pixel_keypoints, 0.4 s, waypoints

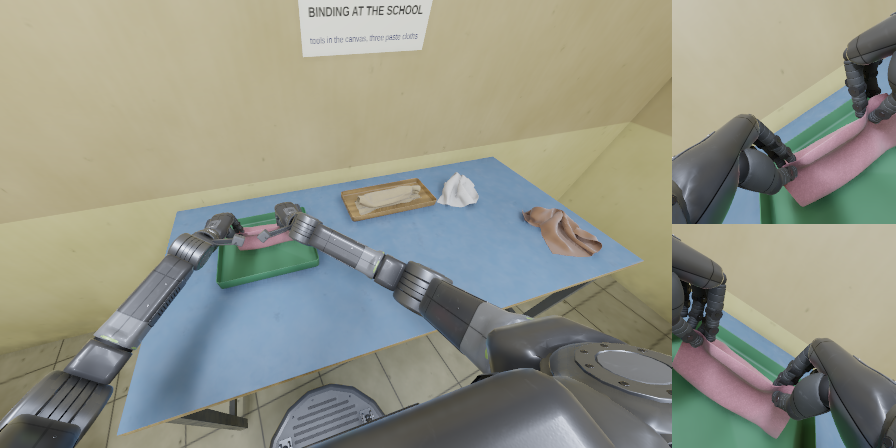R -187 2 778, -30 40 87, -36 -89 28, 1, tips 14 35 125, 20 49 125, 5 52 125, -12 47 122, -28 90 109. L -318 27 753, 9 32 94, 13 93 -33, 1, tips 17 -35 125, 22 -50 126, 4 -52 126, -13 -47 122, -28 -49 109. Base. Camera 664, 0 -69 -73

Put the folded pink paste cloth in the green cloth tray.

R451498434447520448446515443t502516495i500492497m500496498r500500500l500500500 L380519431402534446402528442t500484495i498510496m500505498r500500500 B500500500
